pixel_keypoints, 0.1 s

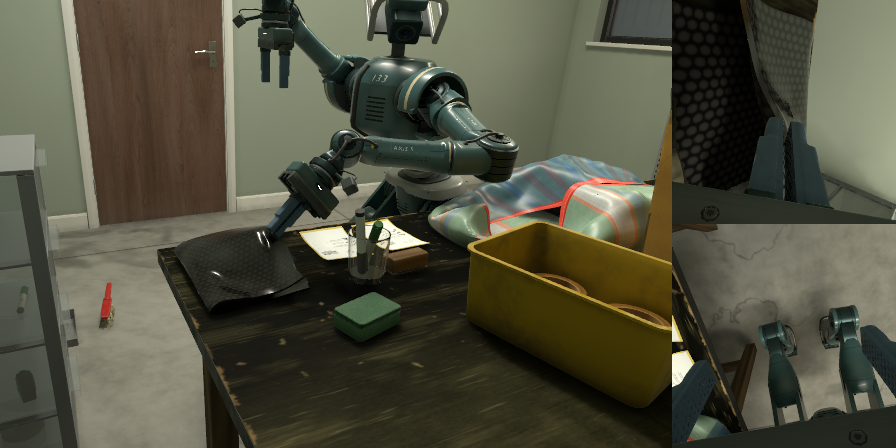R -151 -354 1287, -5 93 36, -46 -34 82, 110. L -110 7 962, -62 74 -28, -59 -67 -45, 4. Camera 450, 5 -93 -36

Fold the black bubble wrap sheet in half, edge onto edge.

R438207500 L485446509443510510449519507
